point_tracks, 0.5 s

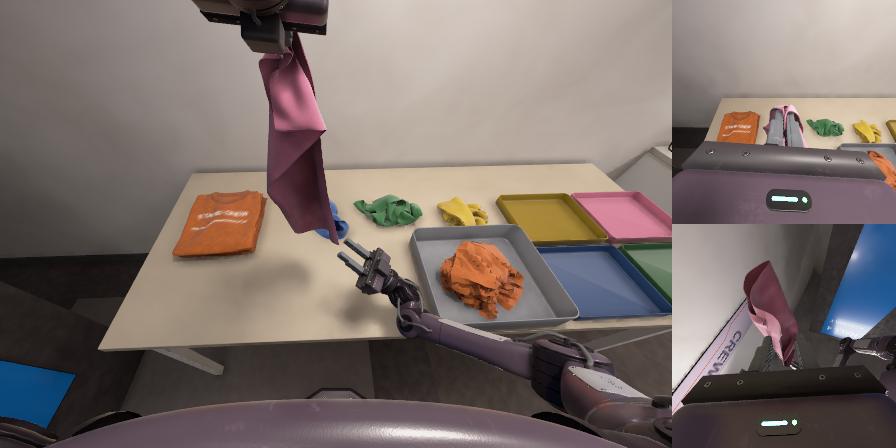R 25 64 603, -76 -61 -23, -39 71 -59, 33. L -68 -234 294, -6 -33 94, 100 5 8, 3. Base. Head 0 50. Camera 762, 0 -64 -77
0: (379.4, 275.1, 0.631)
1: (348.8, 240.6, 0.618)
2: (341.2, 256.8, 0.587)
10: (254.9, -35.8, 0.180)
11: (289.2, 32.9, 0.295)
12: (270.1, 30.7, 0.293)
base: (0.000, 0.000, 0.000)
head: (0.001, 0.874)

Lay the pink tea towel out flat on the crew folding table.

0: (370.5, 269.5, 0.631)
1: (341.0, 234.5, 0.612)
2: (333.3, 249.7, 0.583)
10: (254.0, -35.7, 0.180)
11: (289.2, 32.9, 0.295)
12: (268.8, 30.6, 0.292)
